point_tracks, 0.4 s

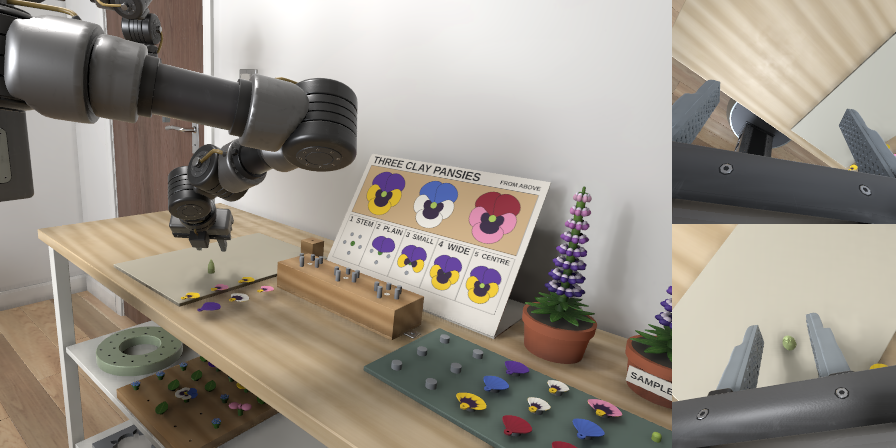R -265 44 1024, -4 47 88, 100 5 2, 40. L -485 -275 1229, -6 96 26, 96 12 -23, 110. Base. Camera 399, 6 -96 -26
0: (198.7, 216.4, 0.918)
1: (196.0, 242.9, 1.024)
2: (224.6, 244.3, 1.025)
10: (142.4, 65.4, 1.197)
11: (166.9, 116.7, 1.214)
12: (122.3, 113.0, 1.244)
base: (0.000, 0.000, 0.000)

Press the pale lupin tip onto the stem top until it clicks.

0: (197.6, 221.0, 0.925)
1: (195.0, 246.8, 1.030)
2: (223.5, 248.2, 1.032)
10: (142.4, 65.3, 1.196)
11: (166.9, 116.6, 1.213)
12: (122.3, 112.9, 1.243)
